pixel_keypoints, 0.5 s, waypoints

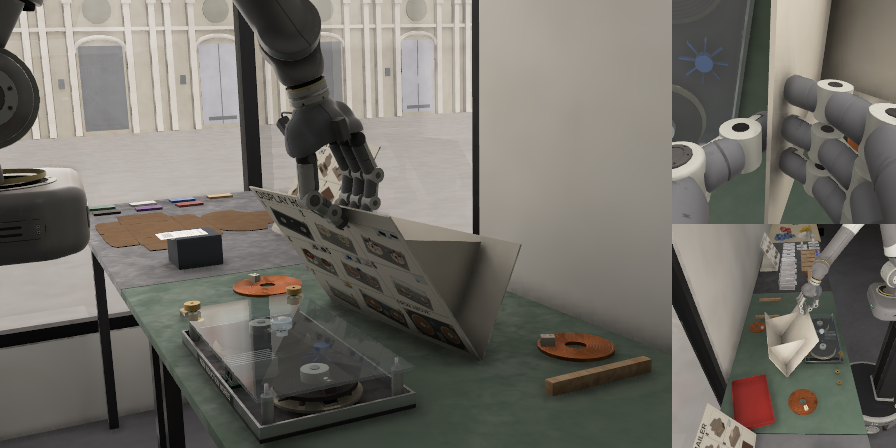R 16 -19 1163, 29 89 35, 78 -44 45, 0, tips 0 -15 175, 30 8 177, 0 7 177, -30 7 177. Base. Camera 1292, -4 -98 -19

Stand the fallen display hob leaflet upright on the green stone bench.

R487340481493463470504458470t500517492i500490496m500492497r500491496 B500500500
